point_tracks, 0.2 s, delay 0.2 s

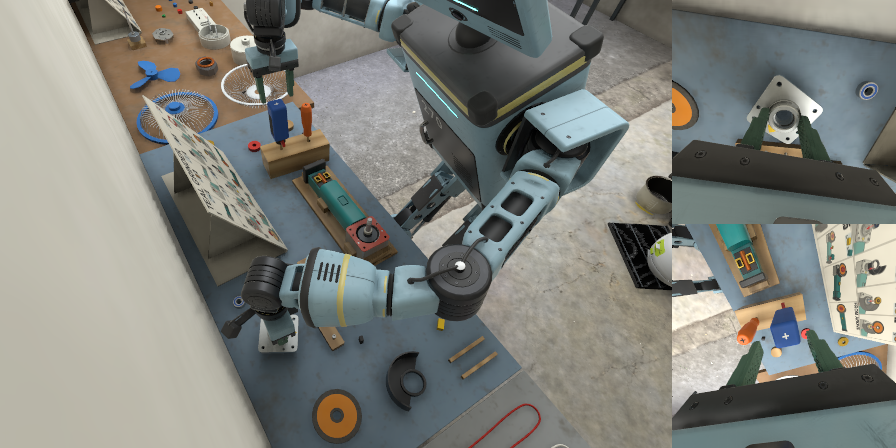R -149 -326 984, -2 59 80, -91 33 -27, 62. L -122 222 829, -2 59 81, -43 -73 52, 41. Base. Camera 861, 3 -59 -81
0: (270.1, 47.2, 0.888)
1: (290.7, 89.0, 0.995)
2: (259.9, 96.8, 0.974)
10: (270.8, 304.2, 0.732)
11: (272.0, 315.9, 0.845)
12: (282.3, 341.2, 0.813)
base: (0.000, 0.000, 0.000)

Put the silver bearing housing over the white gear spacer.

0: (270.3, 47.2, 0.888)
1: (290.9, 89.0, 0.995)
2: (260.0, 96.9, 0.974)
10: (282.3, 282.3, 0.705)
11: (280.0, 301.0, 0.813)
12: (294.6, 319.2, 0.791)
